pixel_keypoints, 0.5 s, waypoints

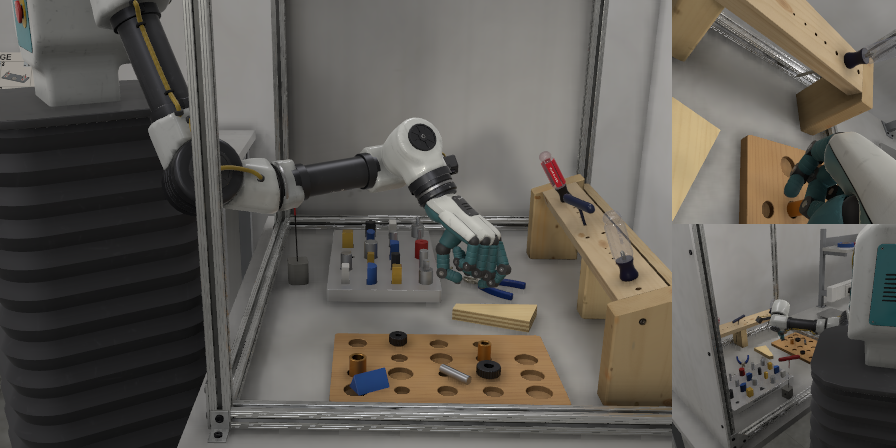R 193 94 1137, -8 98 15, 84 15 -52, 13, tips 17 27 107, 18 67 108, 6 44 74, -10 40 66, -21 39 59. Base. Camera 1315, -1 -95 -32

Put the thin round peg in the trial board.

R627491465616611476632621461t500501499i500500500m500500500r500500500l500500500 B500500500
